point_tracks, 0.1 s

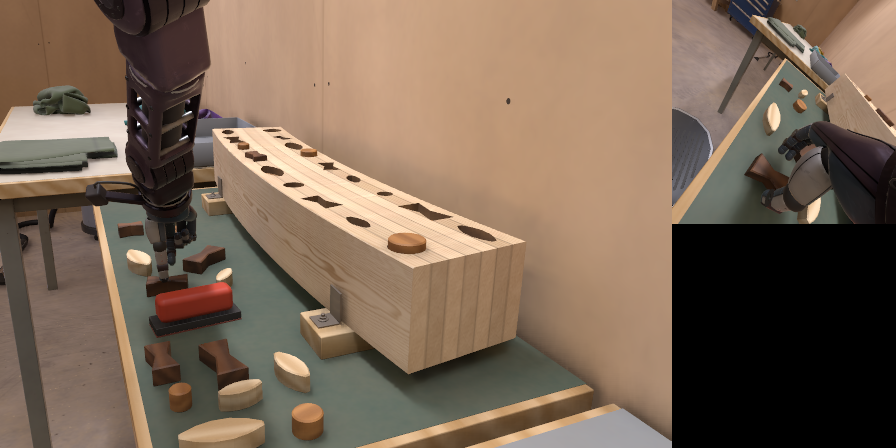R -242 58 861, -1 95 31, -20 -31 93, 46, tips 13 10 105, 20 69 105, 5 69 105, -8 34 55, -18 33 50. Base. Camera 1126, 1 -95 -31
0: (157.4, 181.7, 0.824)
1: (162.5, 273.3, 0.831)
2: (165.3, 255.9, 0.892)
3: (0.013, 0.010, 0.105)
4: (0.020, 0.069, 0.105)
5: (0.005, 0.069, 0.105)
6: (-0.008, 0.034, 0.055)
7: (-0.018, 0.033, 0.050)
base: (0.000, 0.000, 0.000)

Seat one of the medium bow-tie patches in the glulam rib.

0: (157.8, 184.9, 0.826)
1: (163.0, 275.8, 0.834)
2: (165.6, 259.2, 0.892)
3: (0.013, 0.016, 0.105)
4: (0.020, 0.063, 0.105)
5: (0.005, 0.063, 0.105)
